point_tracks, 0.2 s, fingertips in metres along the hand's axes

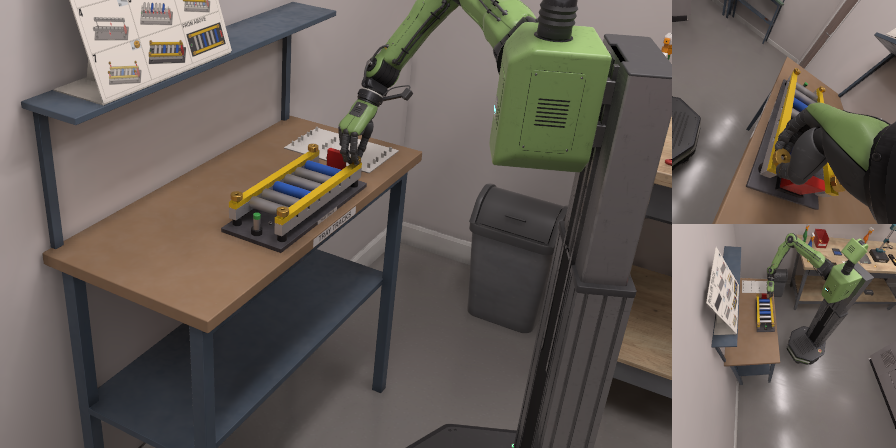R 50 -165 2093, -5 86 50, -62 36 -69, 18, tips 9 27 123, 24 58 124, 8 62 125, -10 42 57. Base. Camera 964, 5 -87 -49
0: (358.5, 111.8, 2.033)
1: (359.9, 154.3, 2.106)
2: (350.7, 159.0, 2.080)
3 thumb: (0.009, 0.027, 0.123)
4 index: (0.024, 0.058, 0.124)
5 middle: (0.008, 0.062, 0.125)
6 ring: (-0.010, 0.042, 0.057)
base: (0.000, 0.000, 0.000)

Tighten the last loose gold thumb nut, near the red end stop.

0: (357.7, 111.4, 2.038)
1: (358.2, 155.8, 2.102)
2: (351.6, 158.1, 2.087)
3 thumb: (0.021, 0.064, 0.108)
4 index: (0.020, 0.042, 0.117)
5 middle: (0.005, 0.042, 0.115)
6 ring: (-0.010, 0.043, 0.056)
